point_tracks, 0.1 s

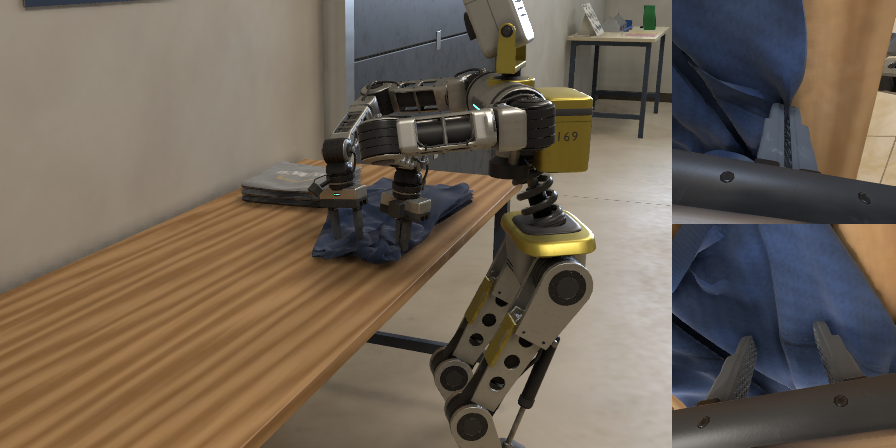R 31 26 2103, 14 96 23, -80 -3 59, 55. L 154 49 2016, -6 95 32, 76 25 -60, 3. Base. Camera 1457, -1 -96 -29
0: (341.0, 185.7, 2.076)
1: (360.2, 234.0, 2.081)
2: (335.3, 233.0, 2.126)
10: (405.1, 195.1, 1.978)
11: (404.6, 245.3, 2.009)
12: (396.8, 242.8, 2.022)
base: (0.000, 0.000, 0.000)

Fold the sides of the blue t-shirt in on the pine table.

0: (341.0, 186.3, 2.076)
1: (360.2, 234.5, 2.081)
2: (335.3, 233.5, 2.126)
10: (405.1, 195.2, 1.978)
11: (405.1, 245.6, 2.008)
12: (396.4, 242.8, 2.023)
